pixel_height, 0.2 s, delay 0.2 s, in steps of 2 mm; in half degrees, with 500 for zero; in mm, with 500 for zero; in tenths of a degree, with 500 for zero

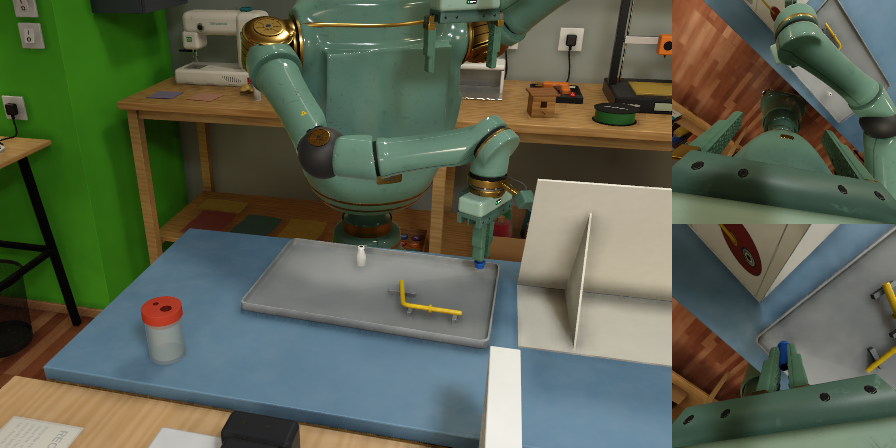R 259 546 1034, 0 100 0, -67 0 -74, 11. L 220 227 1152, 0 100 0, -96 0 -27, 110. Base. Camera 1421, -1 43 90, 100 1 0

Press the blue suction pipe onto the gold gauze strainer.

R439248451500500500489 L459062597 B500500500
